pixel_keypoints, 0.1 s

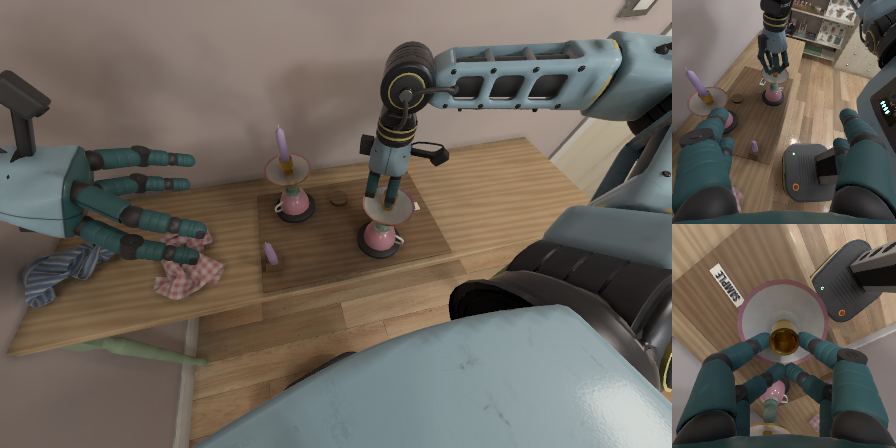R 93 -64 503, 0 57 82, -29 79 -55, 23, tips 18 -20 131, 19 20 131, -19 7 127, -19 -6 127. L -175 -25 282, 77 7 63, 44 66 -61, 112, tips 19 66 131, 19 -66 131, -19 -66 131, -19 66 131. Camera 568, 0 -56 -83

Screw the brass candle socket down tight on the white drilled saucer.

R559373516553443498542450528t500511496i500482493m500496498r500505498 L185440500352527500345421500
